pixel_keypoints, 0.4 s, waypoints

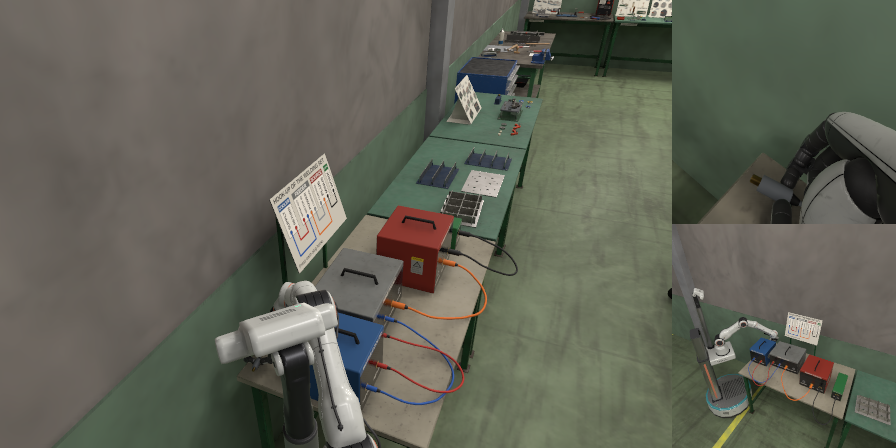R -273 492 1700, 3 97 26, -97 -3 23, 3, tips 24 48 154, 26 83 156, 9 62 91, -14 59 81, -31 59 74. Base. Camera 1318, -3 -85 -52

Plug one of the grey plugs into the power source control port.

R419650497423698493420698491t503512495i502489495m500502497r500502498l500501498 B500500500
